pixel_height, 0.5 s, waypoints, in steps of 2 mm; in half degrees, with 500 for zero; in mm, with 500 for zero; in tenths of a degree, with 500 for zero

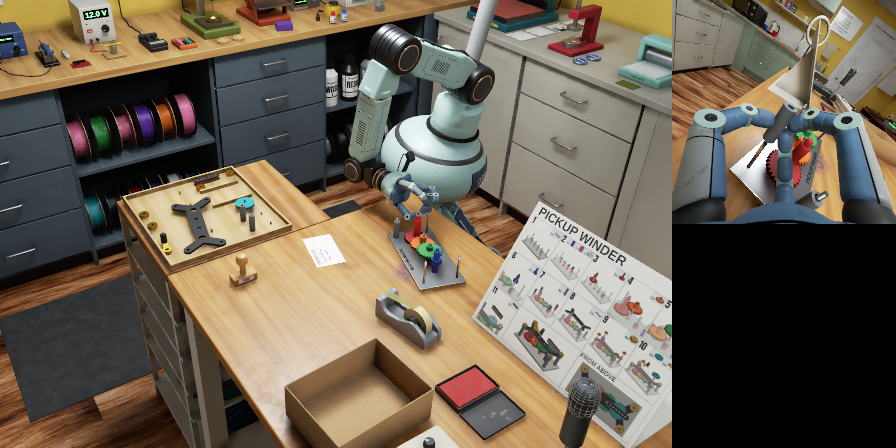R 248 920 1447, 69 2 -73, -73 0 -69, 13, tips 0 -20 132, 9 7 131, -10 7 131. Base. Camera 1824, 0 56 83, 100 -1 0

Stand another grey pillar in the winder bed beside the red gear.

R428207448500500500487t500504498i499497499m501498498 B500500500
